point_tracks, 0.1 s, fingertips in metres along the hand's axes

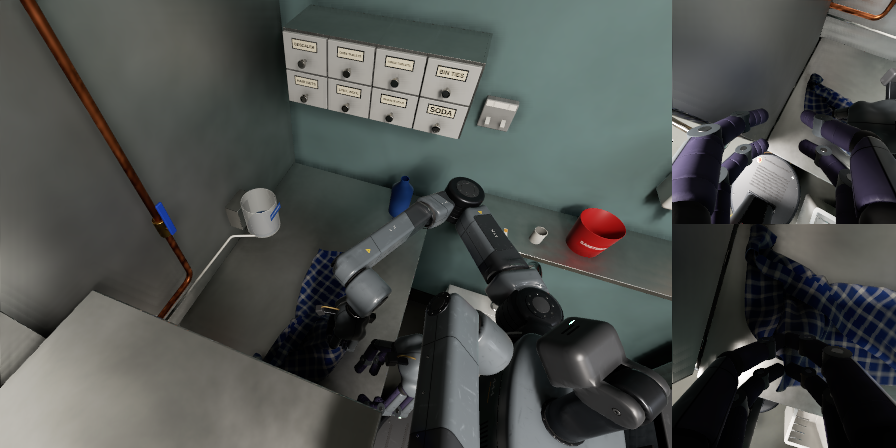R 4 310 948, -26 61 75, 3 -77 64, 0, tips 22 -5 177, 22 8 178, -22 10 177, -22 -9 176. L 72 335 716, -62 53 58, -7 -77 63, 40, tips 22 30 176, 22 -29 176, -22 -30 176, -22 30 176. Camera 1078, 1 -64 -77
0: (349.0, 317.5, 0.858)
1: (336.3, 338.4, 0.942)
2: (336.5, 331.3, 0.955)
3 thumb: (0.022, -0.005, 0.177)
4 index: (0.022, 0.008, 0.178)
5 middle: (-0.022, 0.010, 0.177)
6 ring: (-0.022, -0.009, 0.176)
10: (412.7, 366.6, 0.647)
11: (367.7, 368.1, 0.735)
12: (371.4, 398.6, 0.698)
13 thumb: (0.022, 0.030, 0.176)
14 index: (0.022, -0.029, 0.176)
15 middle: (-0.022, -0.030, 0.176)
16 ring: (-0.022, 0.030, 0.176)

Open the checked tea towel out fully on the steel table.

0: (350.8, 313.5, 0.815)
1: (339.1, 335.3, 0.901)
2: (339.8, 327.9, 0.913)
3 thumb: (0.022, 0.022, 0.161)
4 index: (0.022, -0.032, 0.153)
5 middle: (-0.022, -0.027, 0.155)
6 ring: (-0.022, 0.027, 0.155)
10: (412.7, 366.7, 0.647)
11: (367.7, 368.2, 0.735)
12: (371.4, 398.7, 0.698)
